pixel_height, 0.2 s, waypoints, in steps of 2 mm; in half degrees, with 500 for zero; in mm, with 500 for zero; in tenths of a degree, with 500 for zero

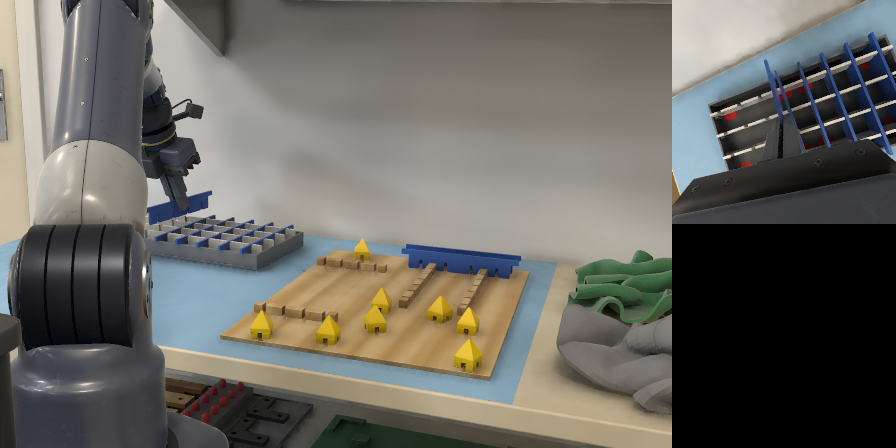R -265 293 1362, 19 91 37, 89 0 -46, 3. Base. Camera 1171, 0 23 97, 100 -2 0

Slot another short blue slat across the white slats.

R169202437500493500497 B500500500
